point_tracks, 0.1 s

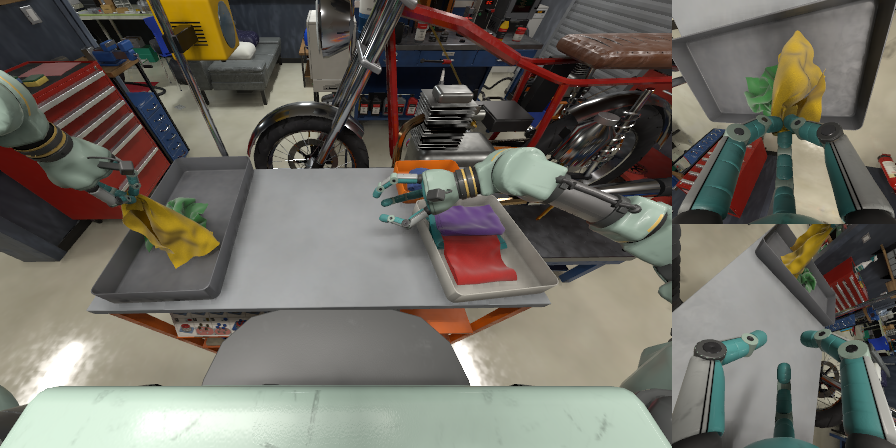R 109 -44 510, -85 20 48, -3 -94 35, 44, tips 0 -31 146, 26 15 146, -26 15 146. L -459 -64 495, -6 38 92, 41 85 -32, 3, tips 0 9 147, 6 -7 146, -10 -5 147. Base. Head 0 52. Camera 1486, 0 -61 -79
0: (439.8, 188.8, 0.453)
1: (384.5, 216.5, 0.499)
2: (381.6, 191.0, 0.522)
3: (0.000, -0.031, 0.146)
4: (0.026, 0.015, 0.146)
5: (-0.026, 0.015, 0.146)
10: (71.2, 159.0, 0.384)
11: (127.8, 198.2, 0.491)
12: (126.6, 189.7, 0.499)
13: (0.000, 0.009, 0.147)
14: (0.006, -0.007, 0.146)
15: (-0.010, -0.005, 0.147)
base: (0.000, 0.000, 0.000)
head: (0.000, 0.907)

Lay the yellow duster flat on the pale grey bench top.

0: (439.8, 188.9, 0.453)
1: (384.5, 216.6, 0.499)
2: (381.6, 190.9, 0.522)
3: (0.000, -0.030, 0.146)
4: (0.026, 0.016, 0.146)
10: (52.6, 141.4, 0.357)
11: (117.3, 183.5, 0.467)
12: (116.5, 175.6, 0.473)
13: (0.000, 0.004, 0.145)
14: (0.003, -0.002, 0.145)
15: (-0.004, -0.003, 0.144)
head: (-0.001, 0.907)
